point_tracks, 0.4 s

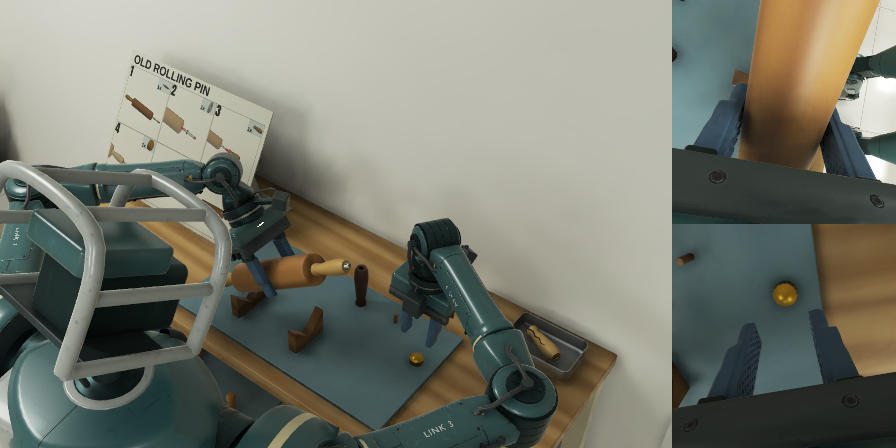R 140 181 1374, -5 75 66, 78 44 -44, 40. L -92 95 1389, 45 86 24, -63 50 -60, 54. Base. Camera 1957, -1 -78 -63
0: (427.1, 280.5, 1.294)
1: (403.6, 321.9, 1.387)
2: (432.8, 339.6, 1.360)
10: (247.5, 218.4, 1.361)
11: (266.6, 290.8, 1.367)
12: (295.3, 267.6, 1.411)
base: (0.000, 0.000, 0.000)

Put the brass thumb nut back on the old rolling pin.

0: (422.3, 289.0, 1.319)
1: (403.6, 332.0, 1.409)
2: (432.6, 348.0, 1.380)
10: (247.1, 217.8, 1.360)
11: (268.2, 288.6, 1.369)
12: (293.1, 268.5, 1.407)
